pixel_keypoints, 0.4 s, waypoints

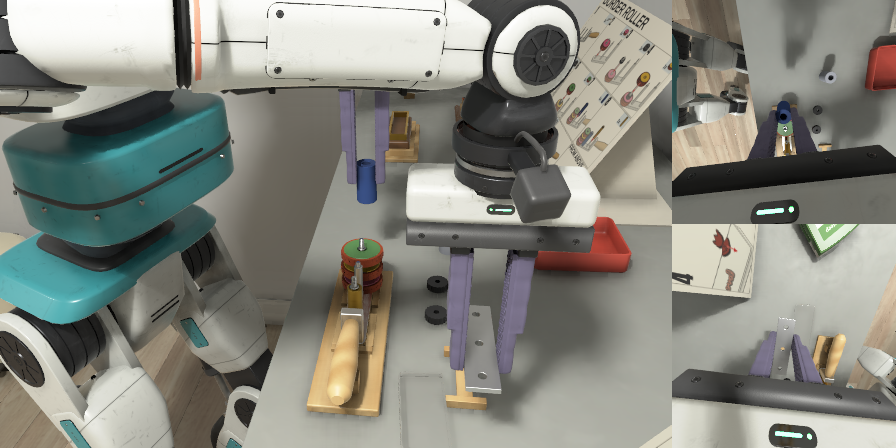R 123 109 498, 4 87 50, -99 -4 15, 27. L 38 -65 726, 4 86 50, 100 0 -8, 23. Base. Camera 1272, -4 -87 -50

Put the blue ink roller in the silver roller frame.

R655509499668692501618686499 L515305381535462389501461392 B500500500
